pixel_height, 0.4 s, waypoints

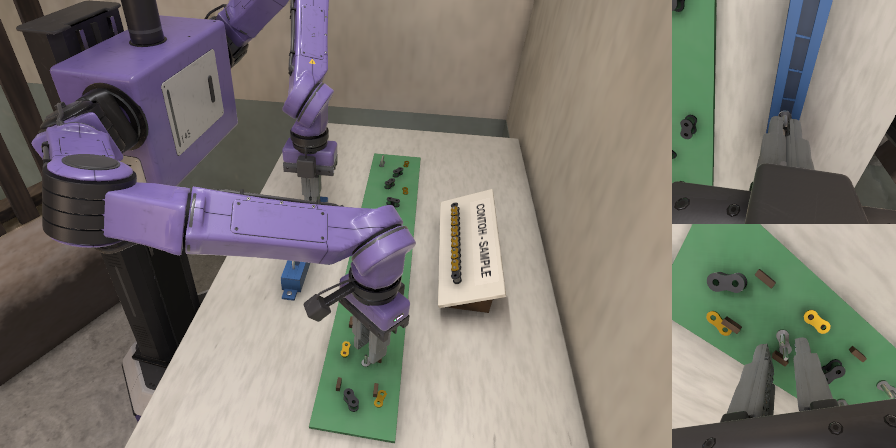R 51 598 459, 0 100 0, -63 0 78, 22. L -48 561 789, 0 100 0, -99 0 17, 4. Base. Camera 643, 0 62 78, 100 0 0

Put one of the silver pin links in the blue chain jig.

R369346040500500500500 L311202073500501500496
